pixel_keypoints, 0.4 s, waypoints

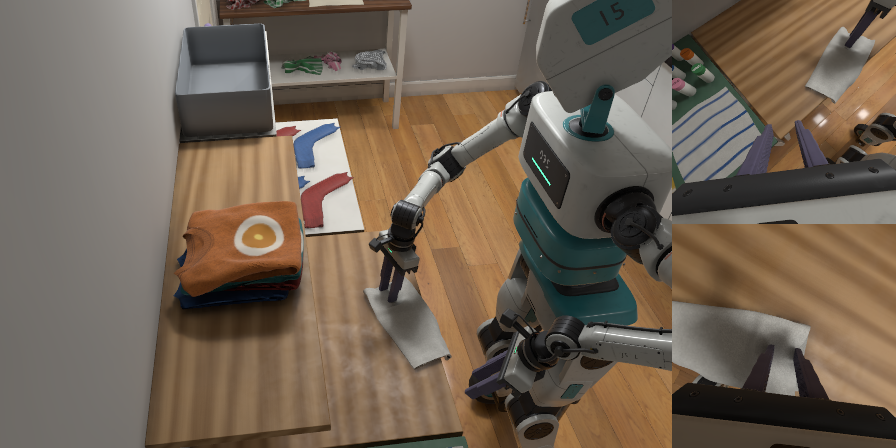R 140 181 1654, -12 79 60, -45 -58 68, 36. L 291 330 1283, -45 50 74, 45 -59 67, 40. Base. Camera 2006, 0 -75 -66

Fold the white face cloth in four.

R554544505554607503543583507 L676707500 B500500500
